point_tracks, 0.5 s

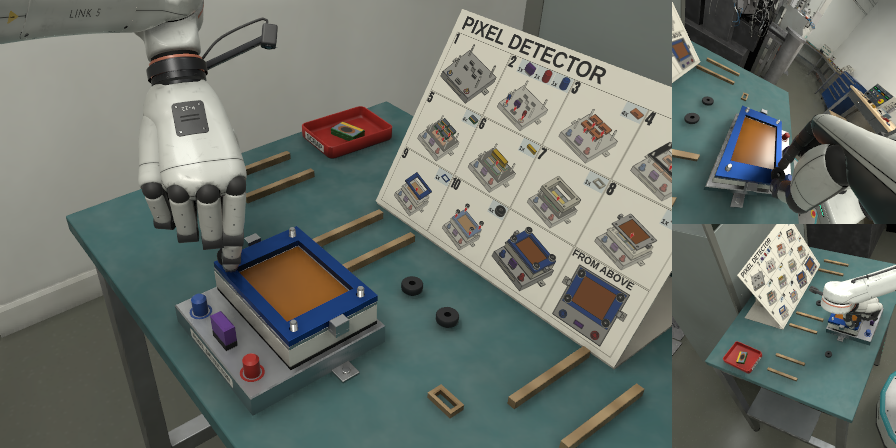R -129 27 839, 2 81 59, 27 56 -78, 9, tips 22 45 176, 22 87 178, 10 64 89, -15 61 80, -31 59 72. Base. Camera 611, -2 -81 -59
0: (213.2, 158.0, 0.769)
1: (223.9, 238.9, 0.851)
2: (227.5, 253.2, 0.828)
3: (0.022, 0.045, 0.176)
4: (0.022, 0.087, 0.178)
5: (0.010, 0.064, 0.089)
6: (-0.015, 0.061, 0.080)
7: (-0.031, 0.059, 0.072)
base: (0.000, 0.000, 0.000)

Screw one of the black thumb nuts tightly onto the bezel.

0: (213.7, 158.2, 0.770)
1: (223.7, 236.0, 0.856)
2: (228.9, 256.8, 0.823)
3: (0.022, 0.036, 0.176)
4: (0.021, 0.097, 0.178)
5: (0.010, 0.063, 0.095)
6: (-0.015, 0.059, 0.084)
7: (-0.031, 0.057, 0.077)
base: (0.000, 0.000, 0.001)
